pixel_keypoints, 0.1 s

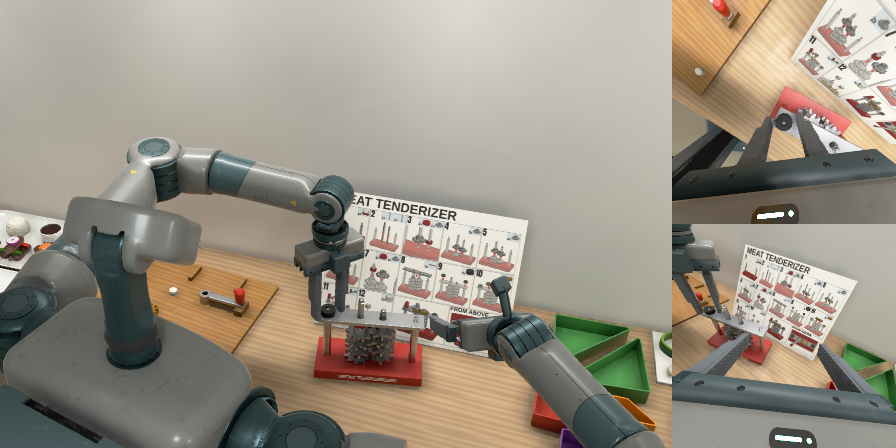R 247 174 1422, -15 -2 99, 99 -8 15, 128. L -16 169 1559, -3 83 56, 86 -27 44, 44. Base. Camera 1169, 2 -82 -57

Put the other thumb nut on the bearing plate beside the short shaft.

R657656500 L492552499 B500500500
